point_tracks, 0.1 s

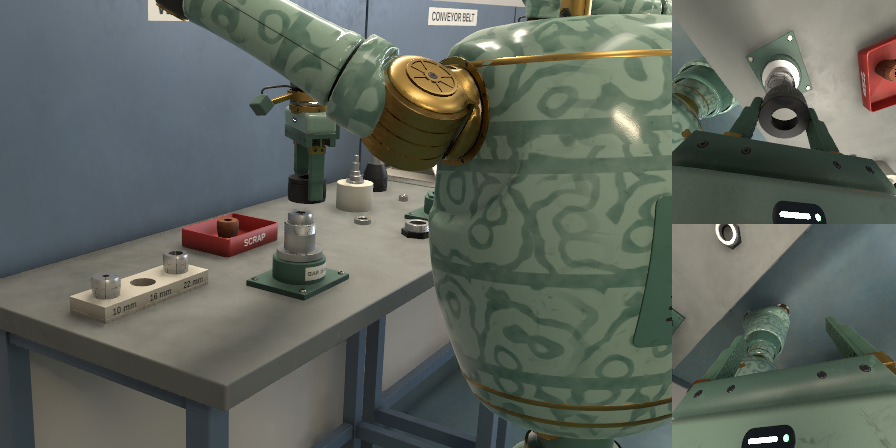R 350 -202 1426, -4 97 25, 86 -10 51, 110. L -43 -57 1261, -3 96 26, -34 -26 90, 59. Base. Camera 422, 4 -97 -26
0: (540.7, 38.8, 1.395)
1: (505.9, 109.5, 1.393)
2: (559.9, 107.6, 1.459)
10: (309.0, 109.7, 1.230)
11: (299.6, 181.4, 1.297)
12: (315.3, 192.4, 1.226)
base: (0.000, 0.000, 0.000)

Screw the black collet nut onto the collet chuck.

0: (540.6, 38.9, 1.396)
1: (505.8, 109.6, 1.393)
2: (559.9, 107.6, 1.459)
10: (304.3, 110.8, 1.218)
11: (294.1, 183.9, 1.279)
12: (310.5, 193.5, 1.219)
